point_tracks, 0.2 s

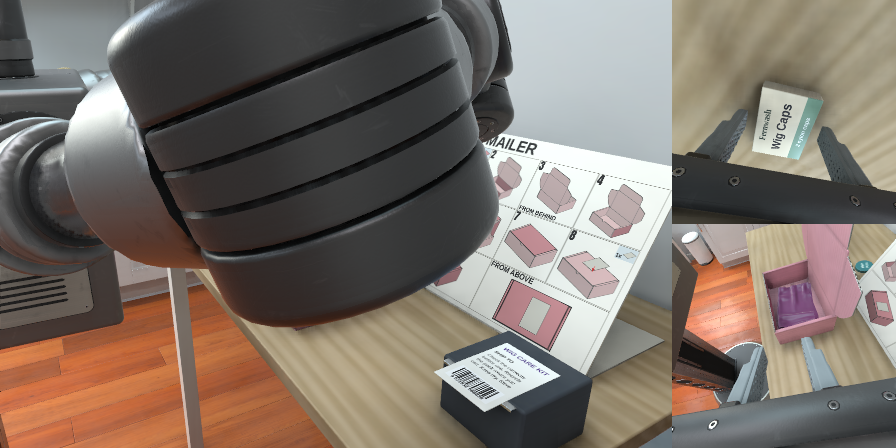R 32 -38 620, -35 34 87, 89 -15 42, 40. L -21 -49 1310, -10 91 40, -56 28 -78, 80. Base. Camera 425, 0 -94 -34
0: (410.3, 142.0, 0.515)
1: (339.2, 193.9, 0.607)
2: (383.5, 187.4, 0.632)
10: (331.4, 157.2, 1.263)
11: (314.8, 208.6, 1.271)
12: (337.6, 198.7, 1.350)
base: (0.000, 0.000, 0.000)

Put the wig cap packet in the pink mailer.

0: (410.4, 142.1, 0.515)
1: (339.3, 193.9, 0.607)
2: (383.6, 187.5, 0.632)
10: (331.0, 161.6, 1.268)
11: (314.6, 212.9, 1.276)
12: (337.2, 202.7, 1.354)
base: (0.000, 0.000, 0.001)
